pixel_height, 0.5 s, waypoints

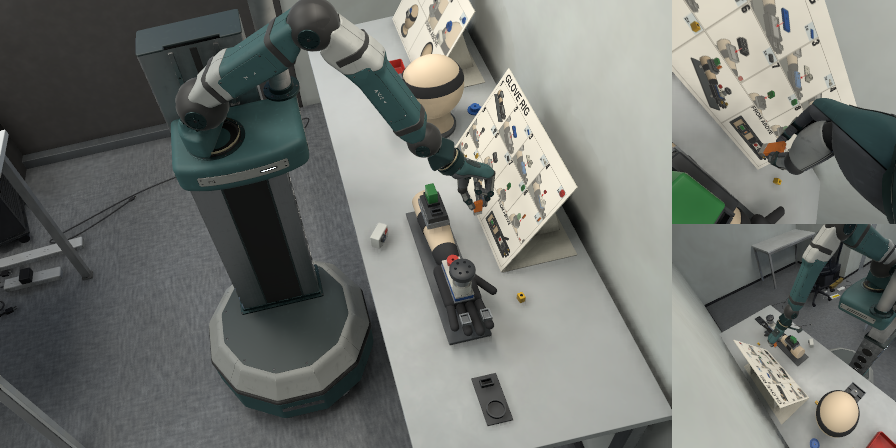R 180 1224 1013, 7 95 -30, 97 0 24, 7, tips 16 30 124, 16 60 126, 6 45 62. Base. Camera 1383, -10 78 62, 99 13 0

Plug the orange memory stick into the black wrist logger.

R457198185500503500493t501513496i502486495m500500500
